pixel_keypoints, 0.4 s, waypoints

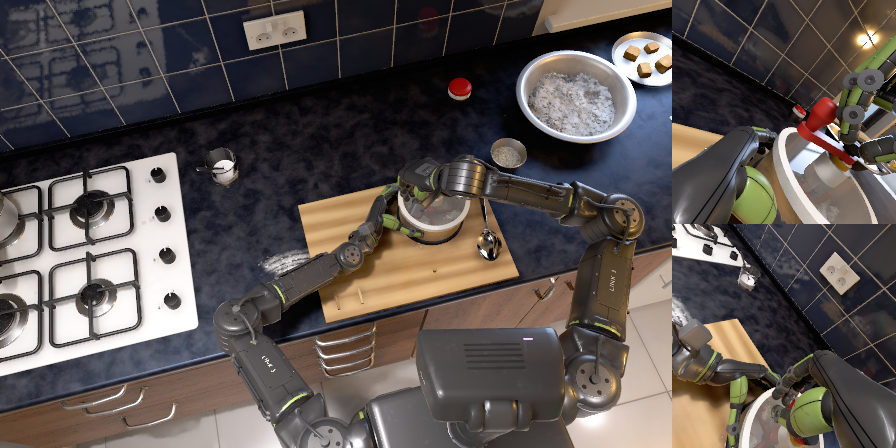R 170 -58 1238, 4 45 89, -63 -68 37, 4, tips 15 37 124, 24 56 125, 6 57 126, -10 40 66, -22 39 59. L 186 -40 1350, 95 -10 30, 24 86 -44, 96, tips 15 24 116, 21 -113 121, 4 -111 123, -12 -112 118, -27 -103 103. Base. Camera 1263, -4 -45 -89

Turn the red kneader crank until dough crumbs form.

R575399512576450510566436512t500500500i500501500m501500499r500500500l500500500 L530481500583505500569444500t501499500i500507503m500503500r500500500l500499500 B500500500
